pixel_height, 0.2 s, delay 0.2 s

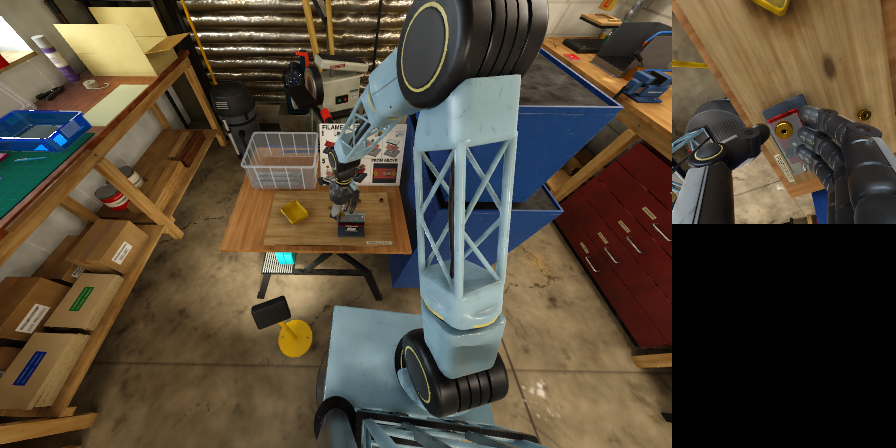R 24 736 575, -1 100 -1, 48 1 88, 36, tips 0 -31 176, 30 28 178, 0 28 178, -30 28 178. Camera 870, 0 82 57, 100 0 0

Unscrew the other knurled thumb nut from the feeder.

R341211134500596499499t500499500i500499500m500500500r500499500
